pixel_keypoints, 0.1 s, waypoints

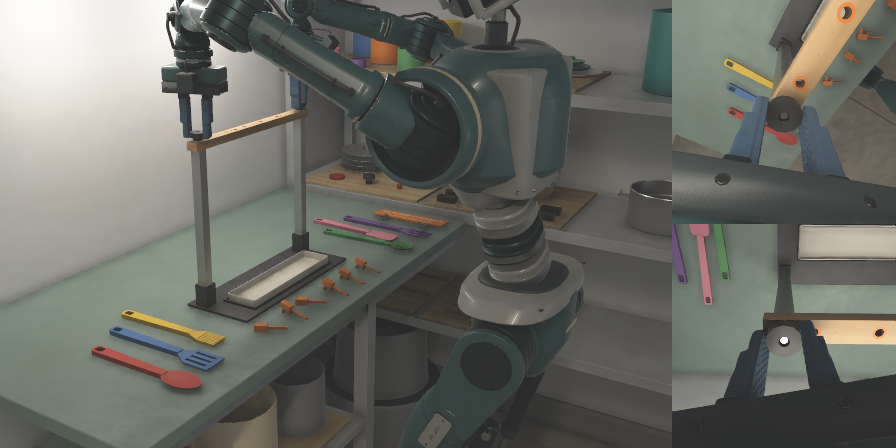R -82 -271 1756, 1 94 34, -30 32 -90, 28. L -258 -173 1479, -1 94 33, 97 9 -23, 28. Base. Camera 694, 0 -94 -33

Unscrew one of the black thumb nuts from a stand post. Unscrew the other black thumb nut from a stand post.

R461234501471313502453320499 L358264500374364492349357508 B500500500
